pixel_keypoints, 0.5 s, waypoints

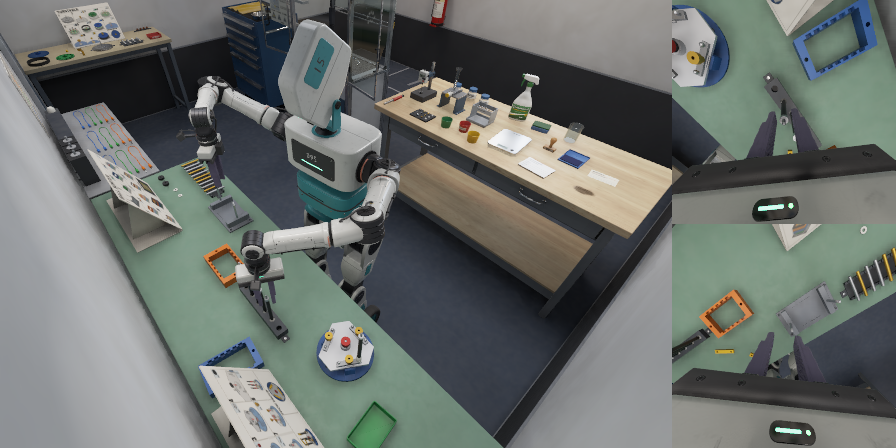R -443 -167 1328, 0 71 71, 2 -71 71, 37. L -215 236 1088, -1 71 71, -97 17 -18, 28. Base. Camera 1935, 0 -70 -71

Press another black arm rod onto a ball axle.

R376393500 L425577500428612502434610498 B500500500
